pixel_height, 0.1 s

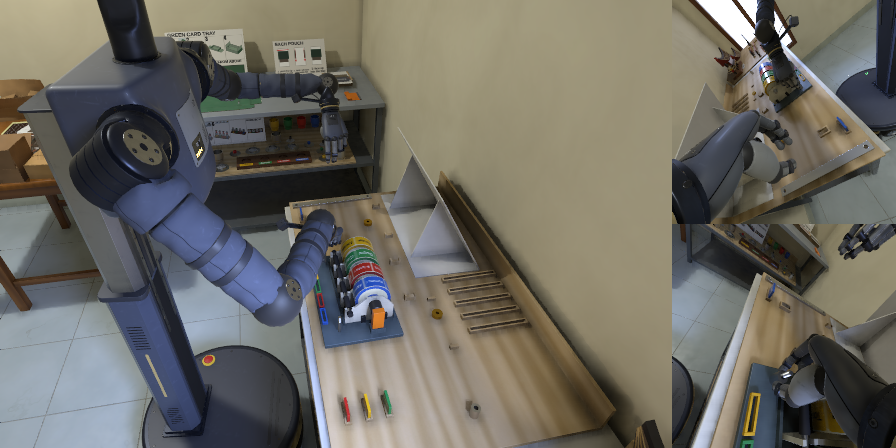R -43 836 920, 0 100 0, 12 0 99, 6, tips 16 32 124, 16 60 125, 7 45 63, -11 43 56, -21 41 51. L -24 688 1227, 0 100 0, -20 0 98, 21, tips 15 -29 125, 24 -65 126, 6 -65 126, -10 -40 66, -21 -39 60. Base. Camera 891, 0 62 79, 100 1 0

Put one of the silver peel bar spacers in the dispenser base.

R322253054500500500494t500510497i501490497m500500500r500500500l501499501 L329155203500500500499t500500500i500500500m500500500r500500500l500499499 B500500500
